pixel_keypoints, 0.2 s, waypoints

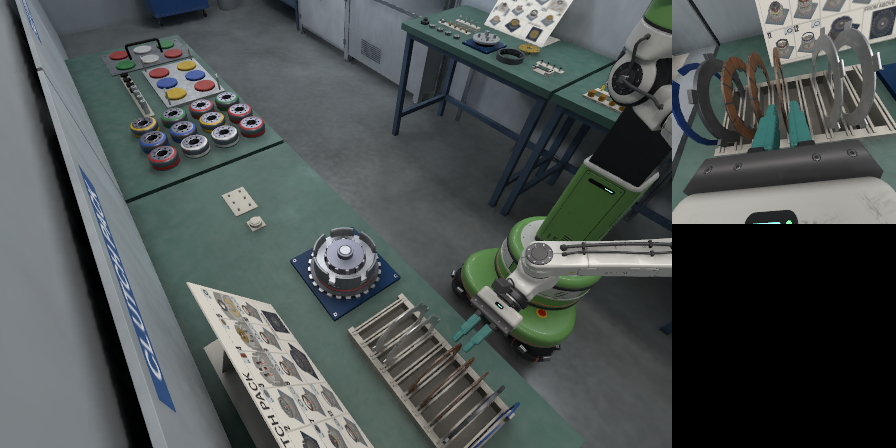R 273 254 759, -71 70 4, -58 -62 54, 18. Base. Camera 1721, 1 -66 -75

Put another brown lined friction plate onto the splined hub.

R665619498628680506620670494 B500500500
